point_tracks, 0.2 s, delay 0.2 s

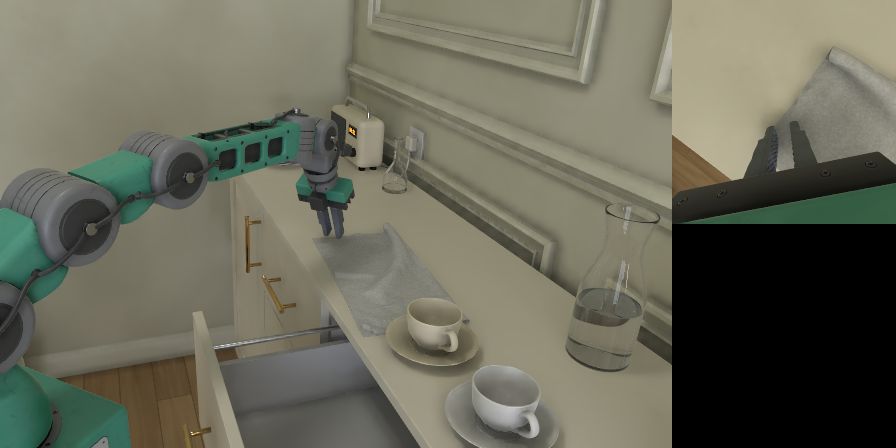R -6 14 1323, 14 70 70, 90 20 -38, 19. Camera 1418, 4 -92 -39
0: (324.2, 189.1, 1.239)
1: (324.4, 227.4, 1.330)
2: (340.3, 230.9, 1.315)

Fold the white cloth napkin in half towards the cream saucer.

0: (323.7, 194.5, 1.243)
1: (324.7, 232.3, 1.334)
2: (339.3, 235.6, 1.321)
